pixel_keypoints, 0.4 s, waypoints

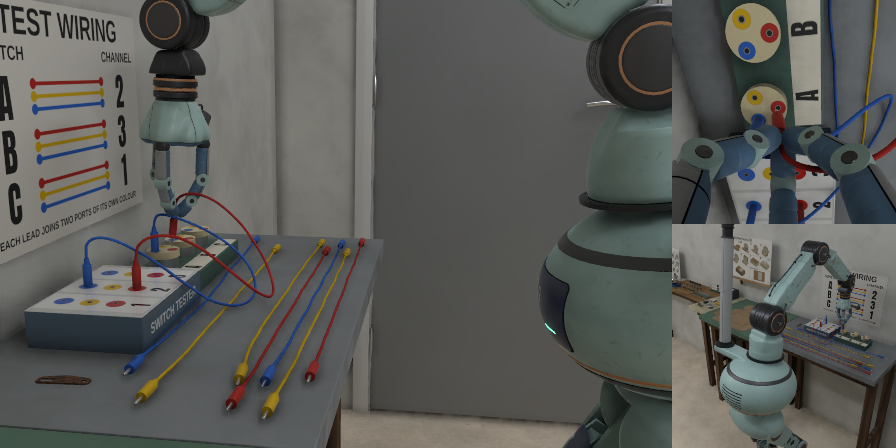R -228 -26 980, -5 97 23, 72 19 -66, 0, tips 0 -11 147, 6 3 148, -5 2 148. Base. Camera 308, 0 -98 -22

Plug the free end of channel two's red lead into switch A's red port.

R341347500337472500345476500t500508496i489494493m510495495 B500500500
